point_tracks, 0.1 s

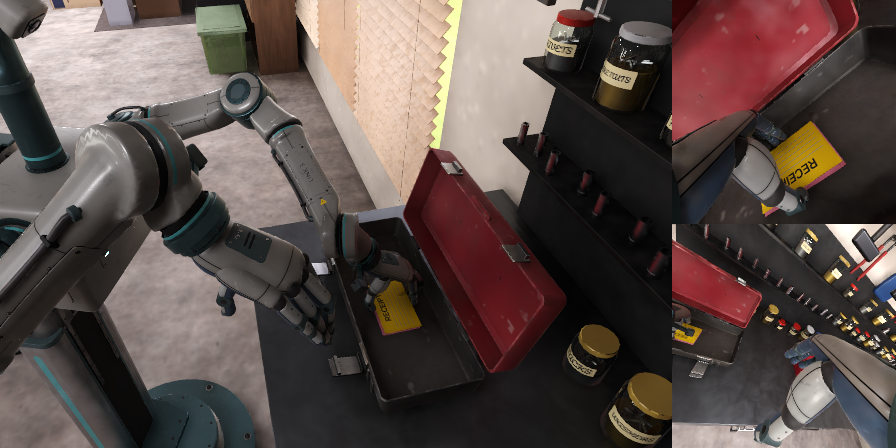R -64 98 531, 1 76 65, 99 9 -11, 93, tips 15 -10 122, 21 103 119, 4 105 123, -13 105 119, -28 101 98. L 117 158 970, 1 76 65, -97 17 -18, 74, tips 15 -3 122, 21 -92 122, 4 -92 123, -12 -92 120, -28 -91 103. Camera 777, -1 -76 -65
0: (266.2, 230.1, 0.453)
1: (228.0, 305.3, 0.538)
2: (327.4, 316.4, 0.525)
3: (0.015, -0.010, 0.122)
4: (0.021, 0.103, 0.119)
5: (0.004, 0.105, 0.123)
6: (-0.013, 0.105, 0.119)
7: (-0.028, 0.101, 0.098)
10: (397.0, 258.7, 0.892)
11: (370.5, 305.5, 0.962)
12: (414.4, 296.4, 0.978)
13: (0.015, -0.003, 0.122)
14: (0.021, -0.092, 0.122)
15: (0.004, -0.092, 0.123)
16: (-0.012, -0.092, 0.120)
17: (-0.028, -0.091, 0.103)

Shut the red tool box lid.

0: (266.4, 230.1, 0.453)
1: (228.1, 305.3, 0.538)
2: (327.5, 316.4, 0.525)
10: (397.6, 257.9, 0.891)
11: (370.6, 304.9, 0.960)
12: (415.3, 295.7, 0.977)
13: (0.015, -0.002, 0.122)
14: (0.021, -0.093, 0.122)
15: (0.004, -0.094, 0.123)
16: (-0.012, -0.094, 0.120)
17: (-0.028, -0.093, 0.103)
